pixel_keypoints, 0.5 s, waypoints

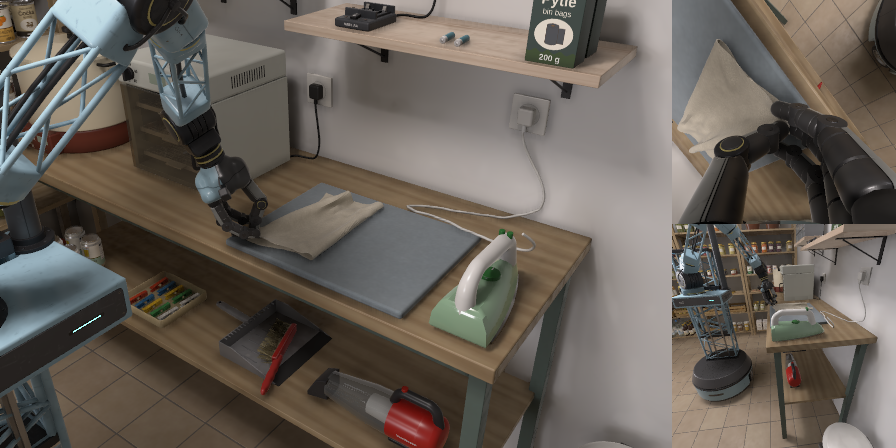R -189 4 1423, 37 77 53, -91 41 5, 0, tips 0 -5 174, 30 -8 173, 0 15 180, -30 -8 173. Camera 1631, 0 -87 -50

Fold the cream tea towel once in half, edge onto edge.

R387439503416501502408507502t500517491i500499500m500481492r500500500
